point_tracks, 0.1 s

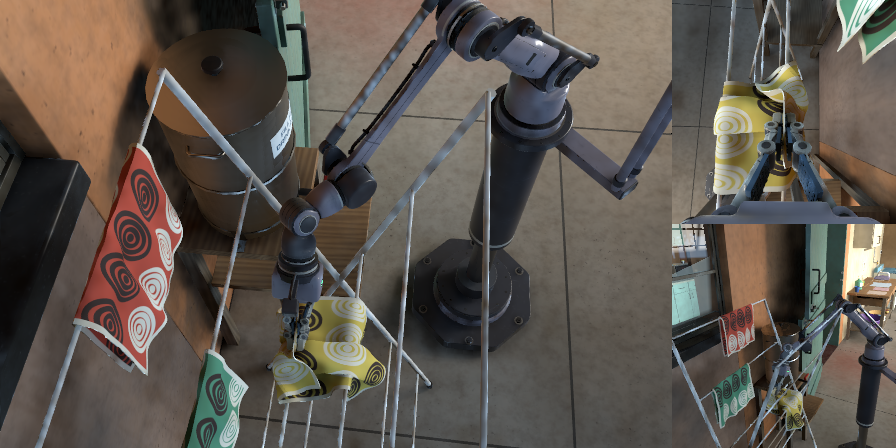R -68 196 1133, -5 87 49, -99 -9 7, 3. Camera 1940, -4 -50 -87
0: (296.7, 279.4, 1.074)
1: (301.8, 338.3, 1.132)
2: (288.7, 336.9, 1.134)

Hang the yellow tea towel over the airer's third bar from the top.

0: (303.9, 286.2, 1.088)
1: (319.8, 343.8, 1.142)
2: (308.7, 343.3, 1.147)
